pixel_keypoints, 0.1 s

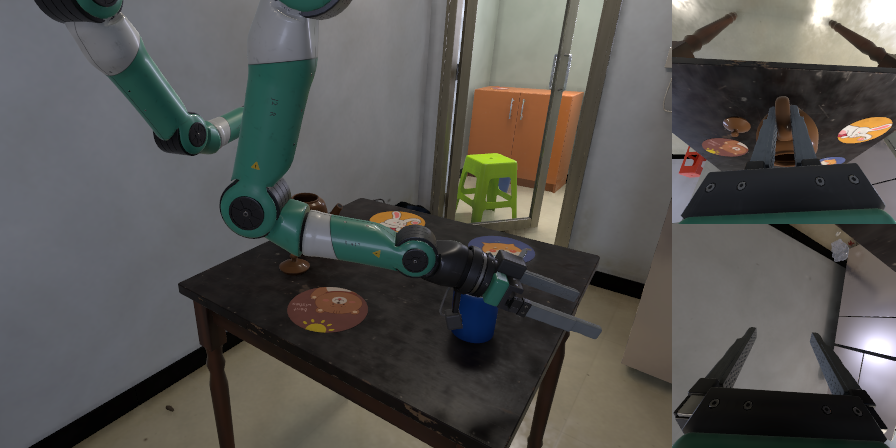R 341 121 628, 94 34 -3, 17 -39 91, 80. L -135 -41 1162, 34 92 19, 48 -35 80, 17. Base. Camera 1245, 0 -92 -39

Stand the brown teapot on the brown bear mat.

R659583501 L431406486450470478446473490 B500500500
